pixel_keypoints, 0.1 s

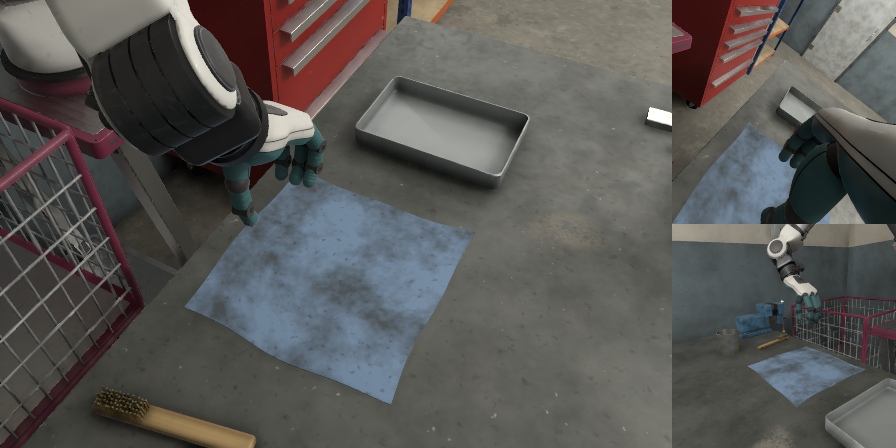R -69 -33 610, 0 66 75, 47 -66 58, 54, tips 15 12 124, 21 81 125, 4 82 125, -12 83 122. Camera 578, 0 -66 -75

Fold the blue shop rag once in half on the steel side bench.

R433390477424560481461491478t500502500i500498500m500500499r500497500
